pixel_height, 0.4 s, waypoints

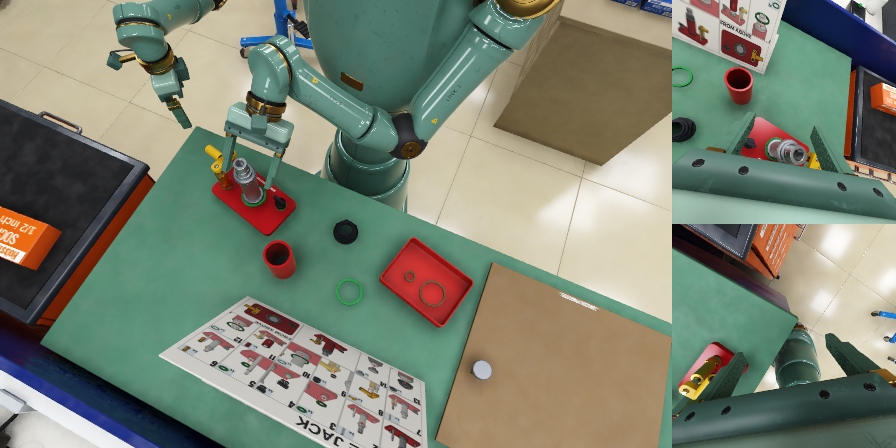R -355 721 589, 0 100 0, -30 0 96, 110. L -165 647 361, -34 77 -55, -93 -16 34, 78. Base. Camera 853, 1 93 37, 100 -1 0

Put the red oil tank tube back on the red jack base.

R181102132500500500500 L257189204529473504500
